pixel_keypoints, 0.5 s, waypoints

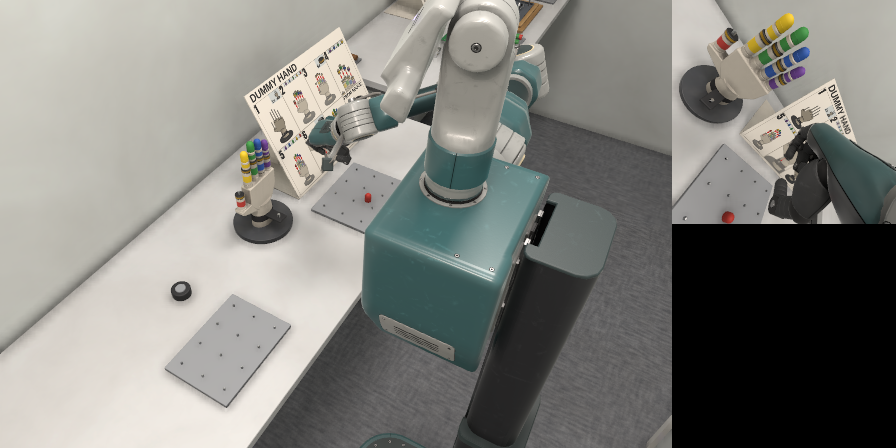R -8 -157 1365, 22 40 89, -84 -40 38, 17, tips 17 25 106, 17 70 108, 6 43 74, -10 41 66, -22 39 59. Base. Camera 1809, 0 -70 -71

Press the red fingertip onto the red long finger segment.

R515434592537446588527440585t500500501i500500500m500500500r500500500l500500500 B500500500
